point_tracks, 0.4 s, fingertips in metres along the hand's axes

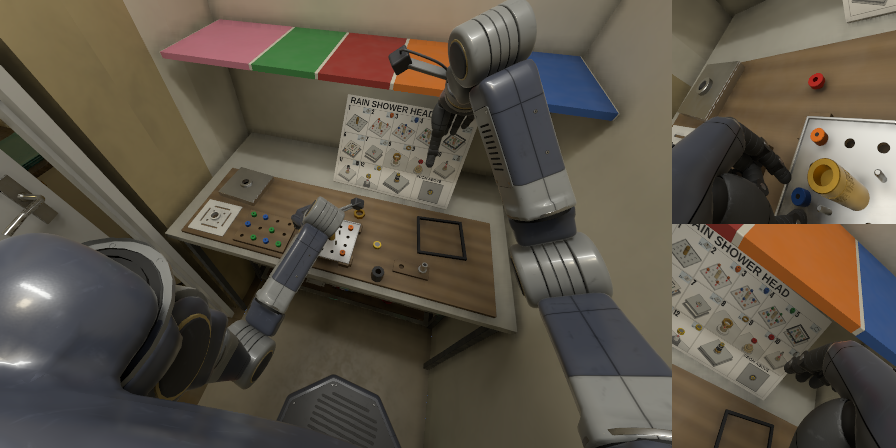R 202 -162 522, 0 61 79, 39 -73 56, 96, tips 15 -12 123, 21 106 124, 4 106 125, -13 107 122, -28 104 102. L -63 25 772, 0 61 80, 46 70 -54, 13, tips 15 -27 124, 15 -68 126, 6 -43 71, -10 -41 63, -21 -39 57. Camera 689, 0 -61 -80
0: (456.9, 80.5, 0.426)
1: (429.5, 159.8, 0.489)
2: (439.4, 127.6, 0.554)
3 thumb: (0.015, -0.012, 0.123)
4 index: (0.021, 0.106, 0.124)
5 middle: (0.004, 0.106, 0.125)
6 ring: (-0.013, 0.107, 0.122)
7 little: (-0.028, 0.104, 0.102)
10: (310.6, 205.0, 0.676)
11: (316.1, 235.6, 0.763)
12: (311.5, 227.6, 0.781)
13 thumb: (0.015, -0.027, 0.124)
14 index: (0.015, -0.068, 0.126)
15 middle: (0.006, -0.043, 0.071)
16 ring: (-0.010, -0.041, 0.063)
17 little: (-0.021, -0.039, 0.057)

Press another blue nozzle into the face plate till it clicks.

0: (456.8, 80.7, 0.427)
1: (429.4, 159.8, 0.490)
2: (439.2, 127.6, 0.555)
10: (309.7, 203.2, 0.673)
11: (315.7, 235.0, 0.758)
12: (310.4, 225.5, 0.779)
13 thumb: (0.015, -0.023, 0.124)
14 index: (0.015, -0.071, 0.126)
15 middle: (0.006, -0.044, 0.074)
16 ring: (-0.010, -0.040, 0.066)
17 little: (-0.021, -0.039, 0.059)
